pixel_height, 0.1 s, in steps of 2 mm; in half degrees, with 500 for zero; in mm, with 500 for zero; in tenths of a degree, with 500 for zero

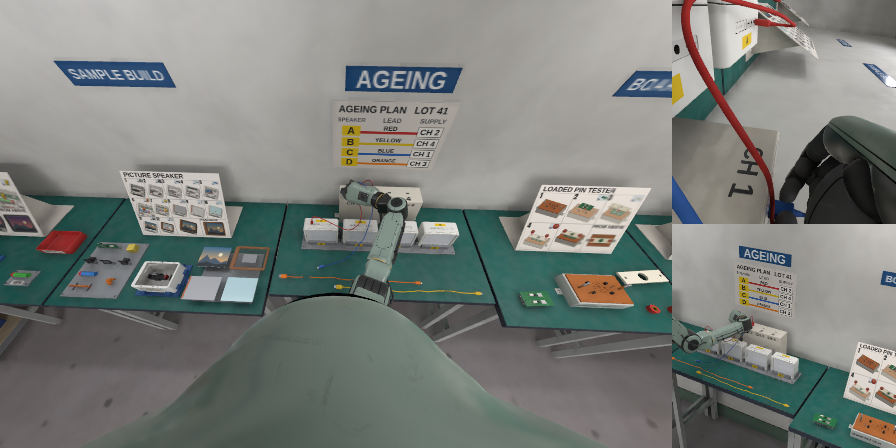R 75 712 698, -8 46 88, -98 -21 2, 2, tips 19 40 129, 24 69 132, 8 54 76, -14 52 68. Base. Camera 1676, 0 81 58, 100 0 0

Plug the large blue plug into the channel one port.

R352188482499500500498t504507497i501494494m500499506r500498505 B500500500
